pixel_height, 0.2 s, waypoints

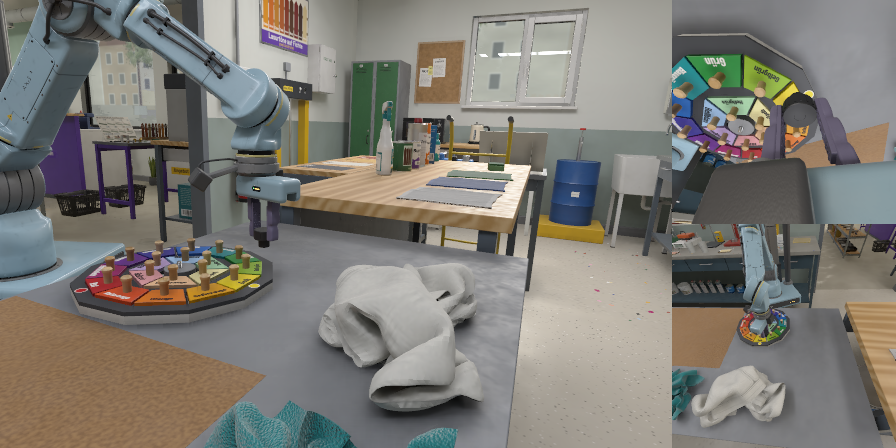R -121 169 670, 0 100 0, 77 0 -64, 30. Base. Camera 268, 1 23 97, 100 -3 0

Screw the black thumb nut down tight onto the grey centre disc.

R246227100500482500493 B500500500
